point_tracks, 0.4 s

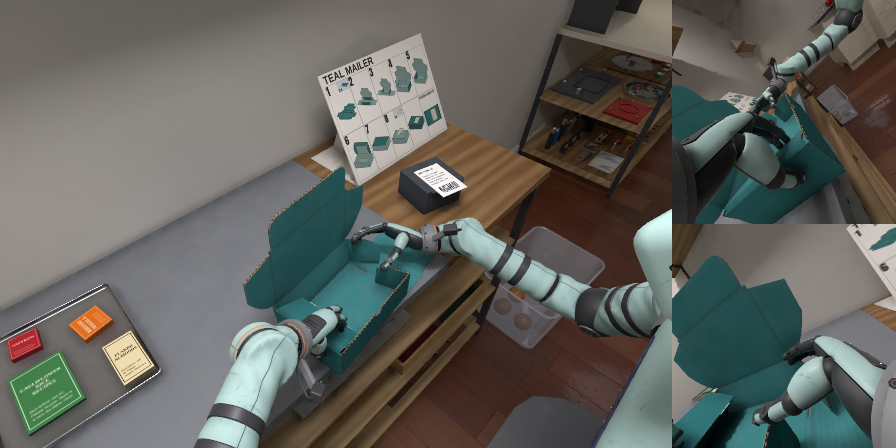R 70 58 886, -77 54 -33, -63 -60 49, 75, tips 13 -4 104, 17 82 105, 4 84 105. L -10 204 754, 15 54 83, -52 75 -40, 42, tips 13 -13 104, 18 -66 105, 3 -68 105. Base. Camera 1575, 0 -73 -68
0: (410.4, 219.6, 0.925)
1: (384.7, 265.9, 0.862)
2: (353.9, 237.0, 0.909)
3: (0.013, -0.004, 0.104)
4: (0.017, 0.082, 0.105)
5: (0.004, 0.084, 0.105)
10: (317.0, 313.8, 0.655)
11: (320.1, 354.2, 0.742)
12: (338.6, 324.1, 0.766)
13: (0.013, -0.013, 0.104)
14: (0.018, -0.066, 0.105)
15: (0.003, -0.068, 0.105)
base: (0.000, 0.000, 0.000)

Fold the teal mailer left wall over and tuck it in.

0: (411.4, 220.1, 0.924)
1: (386.0, 266.0, 0.860)
2: (355.2, 238.7, 0.909)
3: (0.012, -0.005, 0.104)
4: (0.017, 0.083, 0.105)
5: (0.002, 0.082, 0.105)
10: (317.2, 314.0, 0.656)
11: (320.5, 353.9, 0.743)
12: (338.6, 324.6, 0.767)
13: (0.013, -0.014, 0.104)
